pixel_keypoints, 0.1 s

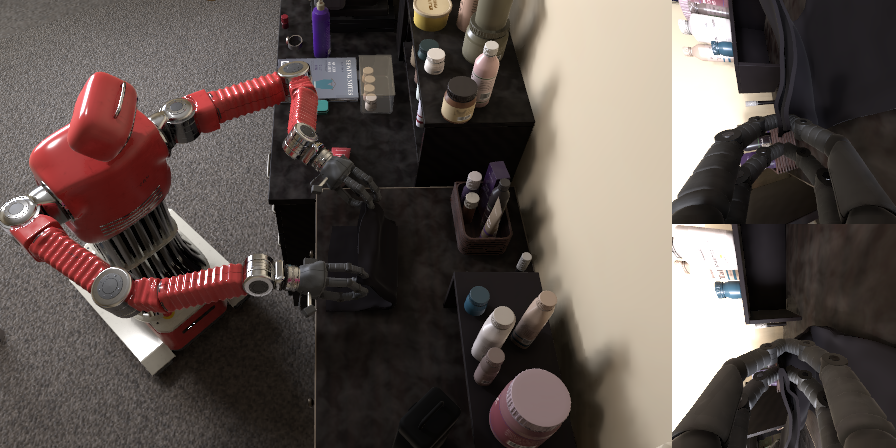R 57 140 1339, 97 11 22, -25 55 80, 0, tips 18 -3 147, 18 7 148, -18 6 148, -18 -10 148. L 90 -58 1471, 77 64 -1, -28 35 89, 1, tips 19 7 147, 18 -11 147, -18 -5 147, -18 4 147. Camera 1300, 0 -56 -83

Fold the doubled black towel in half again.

R468581498520586498516594502t500525484i500462474m500461472r500540474 L492421502528467499530464504t499473483i500539475m500535476r500465475
